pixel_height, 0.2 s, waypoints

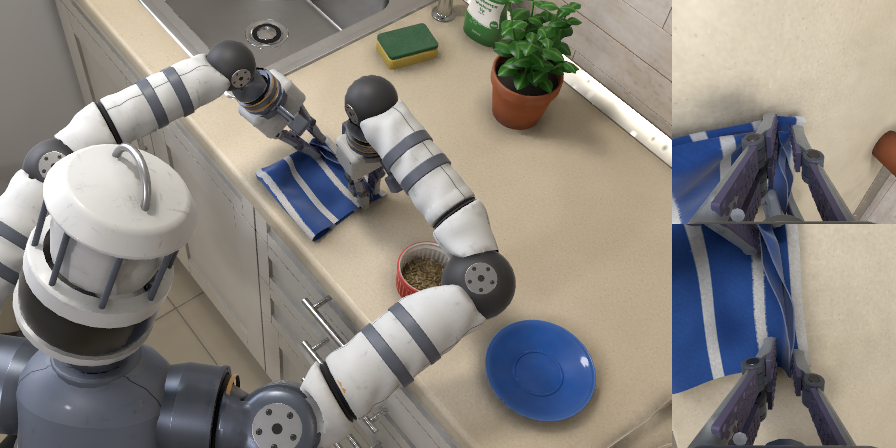R 83 1021 806, 4 99 16, 84 -12 53, 14. L -4 1018 898, 48 86 18, 62 -48 61, 14. Camera 1048, 3 81 59, 100 -4 0

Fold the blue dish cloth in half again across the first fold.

R366184034500500500508 L309135040499500502508
